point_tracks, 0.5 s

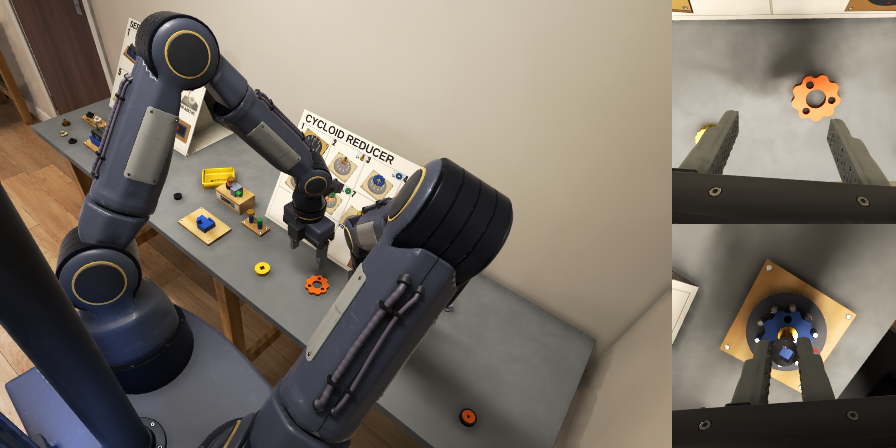R 78 177 863, 9 72 68, -6 69 -72, 21. L -64 66 965, -8 72 69, 71 52 -47, 72. Base. Camera 809, 8 -71 -70
0: (371.5, 272.5, 0.781)
1: (373.7, 302.8, 0.877)
2: (373.8, 319.7, 0.848)
10: (308.0, 213.0, 0.882)
11: (320.6, 264.1, 0.943)
12: (292.6, 241.2, 0.986)
base: (0.000, 0.000, 0.000)

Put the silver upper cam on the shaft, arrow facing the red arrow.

0: (369.9, 277.3, 0.789)
1: (372.3, 311.0, 0.879)
2: (372.3, 319.3, 0.864)
